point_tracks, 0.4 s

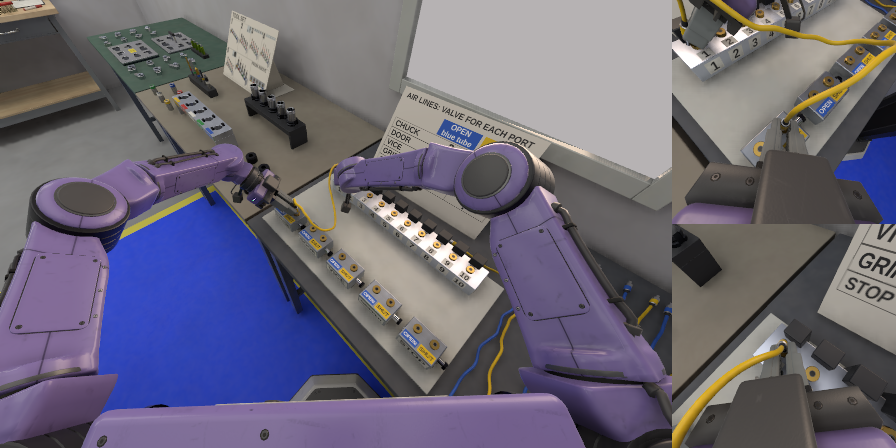R 41 -152 813, -1 -16 99, 100 -1 1, 11. L -129 -46 733, 70 53 48, -20 79 -58, 11. Base. Camera 1488, 0 -60 -80
0: (350.3, 175.6, 0.694)
1: (342.8, 176.5, 0.813)
2: (352.4, 176.4, 0.813)
10: (256.2, 182.8, 0.676)
11: (289.4, 211.5, 0.724)
12: (292.6, 203.5, 0.742)
base: (0.000, 0.000, 0.000)

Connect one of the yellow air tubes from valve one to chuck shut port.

0: (350.5, 174.7, 0.698)
1: (344.6, 176.7, 0.816)
2: (350.7, 176.6, 0.817)
10: (257.0, 182.3, 0.676)
11: (290.3, 210.2, 0.727)
12: (292.4, 205.1, 0.739)
